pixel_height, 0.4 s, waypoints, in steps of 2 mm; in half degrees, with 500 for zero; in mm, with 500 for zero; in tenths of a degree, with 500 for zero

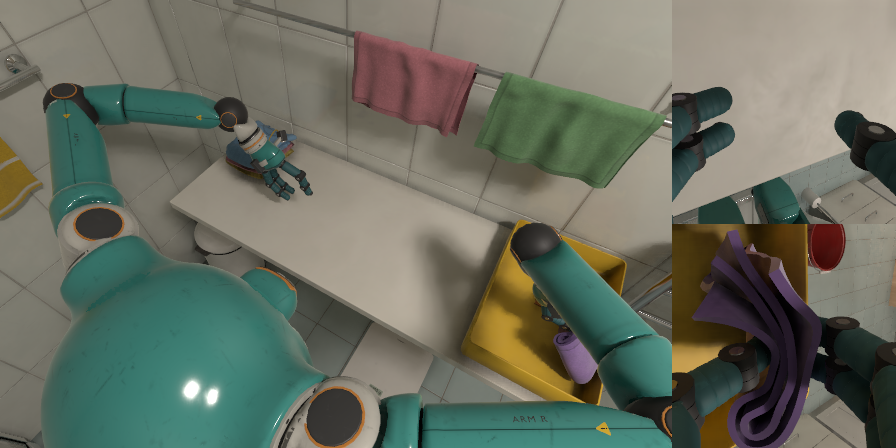R 436 685 273, 57 77 -28, 65 -63 -42, 7, tips 0 -11 144, 12 12 146, -12 13 145. L -112 691 634, 53 83 -19, 70 -55 -45, 59, tips 0 39 145, 12 -38 147, -12 -37 147. Base. Camera 1667, -2 79 61, 100 2 0

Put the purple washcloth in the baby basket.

R584337482500500500493t500513494i500489495m500489496 L296190488500500500501t500500500i500500500m500500500 B500500500
